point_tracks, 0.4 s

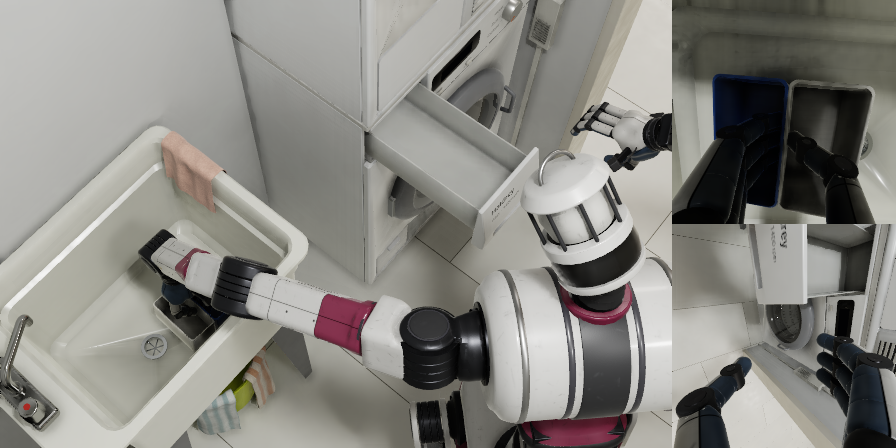R 506 -160 1760, -43 0 90, -63 -72 -30, 75, tips 0 -47 145, 23 45 147, 0 46 146, -23 45 147. L -307 181 2000, 16 53 83, -67 68 -30, 0, tips 0 11 144, 23 -7 146, 0 -7 146, -23 -7 146. Camera 2438, -3 -43 -90
0: (642.5, 135.2, 1.652)
1: (610.2, 158.6, 1.774)
2: (583.6, 121.9, 1.746)
3: (0.000, -0.047, 0.145)
4: (0.023, 0.045, 0.147)
5: (0.000, 0.046, 0.146)
6: (-0.023, 0.045, 0.147)
10: (178.4, 279.0, 1.901)
11: (192.0, 308.5, 1.997)
12: (198.5, 302.0, 2.003)
13: (0.000, 0.011, 0.144)
14: (0.023, -0.007, 0.146)
15: (0.000, -0.007, 0.146)
16: (-0.023, -0.007, 0.146)

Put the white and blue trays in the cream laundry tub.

0: (642.7, 135.2, 1.652)
1: (610.3, 158.7, 1.774)
2: (583.7, 121.9, 1.746)
4: (0.023, 0.046, 0.147)
5: (0.000, 0.045, 0.147)
10: (180.4, 282.2, 1.916)
11: (193.5, 311.2, 2.013)
12: (200.0, 304.8, 2.019)
13: (0.000, -0.008, 0.134)
14: (0.023, 0.003, 0.142)
15: (0.000, 0.003, 0.142)
16: (-0.023, 0.004, 0.141)
